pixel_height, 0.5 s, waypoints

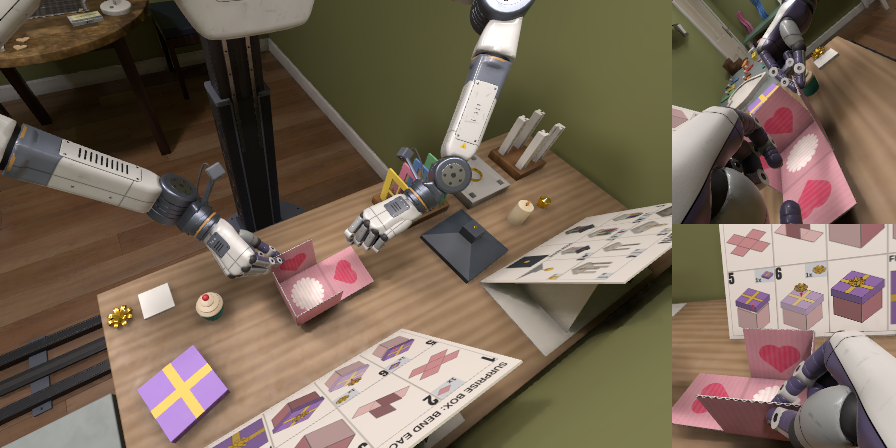R -73 589 347, 71 67 23, 38 -9 -92, 0, tips 15 43 124, 17 53 125, 6 45 63, -10 43 56, -22 42 51. L 100 590 393, -30 94 -17, 82 35 45, 18, tips 17 -23 107, 17 -69 108, 6 -44 74, -10 -40 66, -22 -39 59. Camera 687, 6 80 60, 100 -8 0

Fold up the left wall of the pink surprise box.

R269262101504500493500t506526487i505475486m500500500r500500500l500500500 L352255054496496509494t500497499i500503499m499500500r500499500l501500500
